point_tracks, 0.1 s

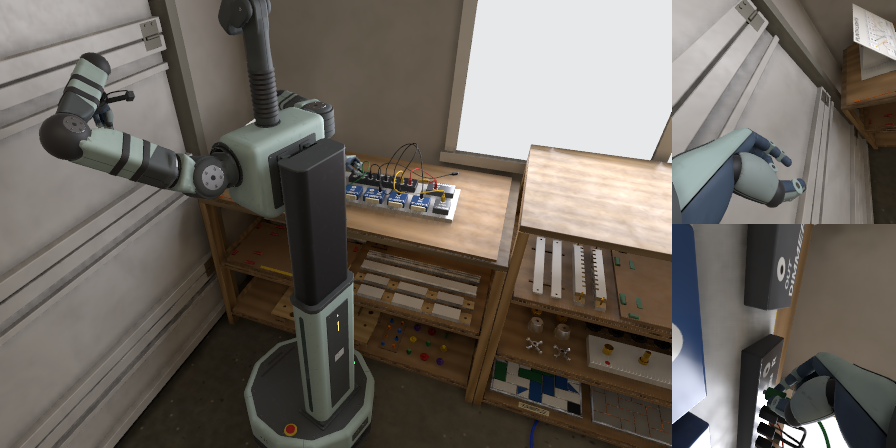R 108 -217 1869, 76 59 25, 21 -60 77, 0, tips 12 32 103, 13 49 105, 6 38 53, -9 36 47. L -629 -253 1230, 3 81 59, 49 50 -72, 11, tips 13 -23 105, 13 -56 105, 5 -36 62, -8 -34 55. Base. Camera 996, -3 -81 -58
0: (339.0, 154.4, 1.839)
1: (360.0, 173.4, 1.861)
2: (360.8, 171.0, 1.877)
3: (0.012, 0.032, 0.103)
4: (0.013, 0.049, 0.105)
5: (0.006, 0.038, 0.053)
6: (-0.009, 0.036, 0.047)
10: (96.0, 90.8, 1.160)
11: (111.7, 134.9, 1.219)
12: (110.3, 131.0, 1.241)
13: (0.013, -0.023, 0.105)
14: (0.013, -0.056, 0.105)
15: (0.005, -0.036, 0.062)
16: (-0.008, -0.034, 0.055)
base: (0.000, 0.000, 0.000)

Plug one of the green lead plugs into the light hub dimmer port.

0: (339.1, 156.0, 1.841)
1: (360.0, 175.2, 1.863)
2: (360.8, 172.9, 1.879)
3: (0.018, 0.060, 0.088)
4: (0.020, 0.019, 0.088)
10: (96.3, 90.6, 1.160)
11: (111.9, 134.7, 1.219)
12: (110.6, 130.8, 1.241)
13: (0.014, -0.022, 0.104)
